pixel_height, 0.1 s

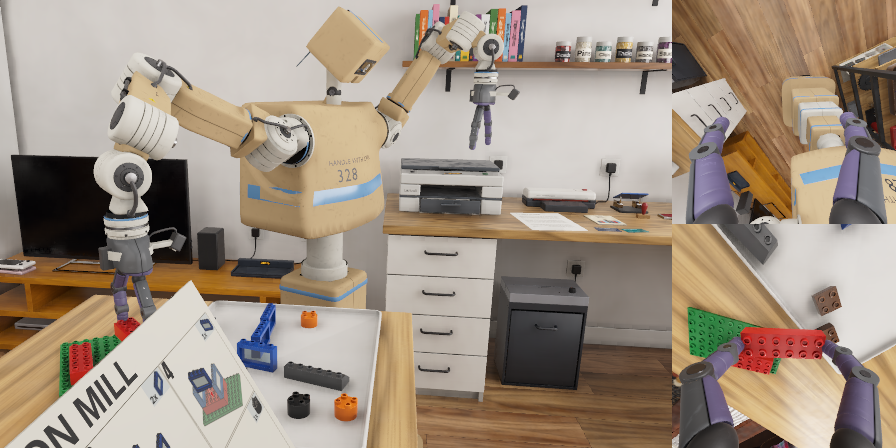R -297 355 764, 0 100 0, 64 0 -77, 89, tips 0 -54 146, 0 51 147. L 382 131 1448, 0 100 0, -50 0 -87, 126, tips 0 75 146, 0 -74 147. Base. Camera 437, 0 24 97, 100 -1 0

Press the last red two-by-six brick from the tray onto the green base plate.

R117326079500519500486t500529497i500459493 L480141306500500500500 B500500500
